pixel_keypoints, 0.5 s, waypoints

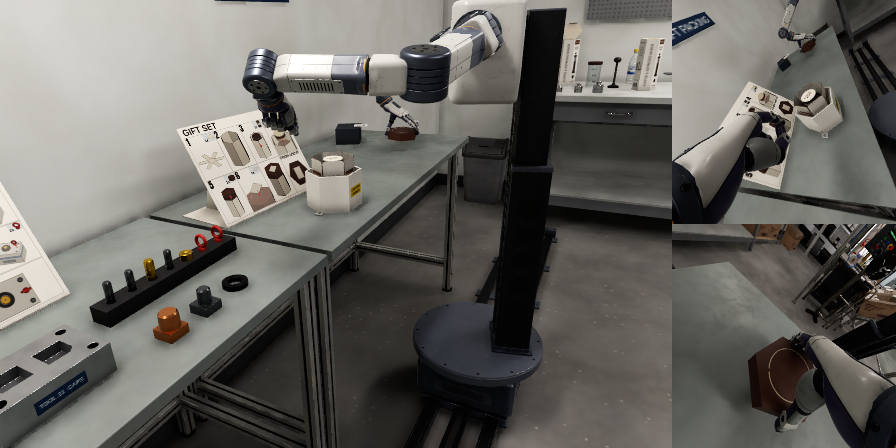R 275 -391 2044, 4 91 41, 94 10 -32, 96, tips -4 -7 120, 24 120 114, 4 121 115, -13 128 107, -30 122 86. L -118 -196 1147, 5 84 54, -5 54 -84, 0, tips 33 -78 94, 29 -109 121, 5 -40 64, -10 -38 59, -22 -37 55. Base. Camera 1327, -5 -92 -39

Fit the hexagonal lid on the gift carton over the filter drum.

R555318442541360450568365439t503519504i499492504m499491503r500500500l500500500 L445304500t500500500i501500500m500500500r500500500l500500500 B500500500
